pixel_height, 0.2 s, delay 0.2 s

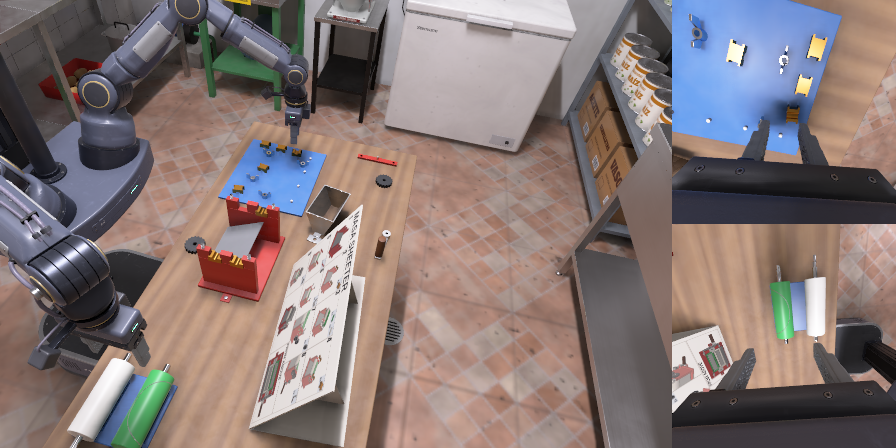R -298 699 334, 0 100 0, -97 0 25, 75. L -61 846 1149, 0 100 0, 9 0 100, 37. Base. Camera 933, 6 73 68, 100 -8 0

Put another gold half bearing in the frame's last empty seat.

R119350233 L296146032500500500500
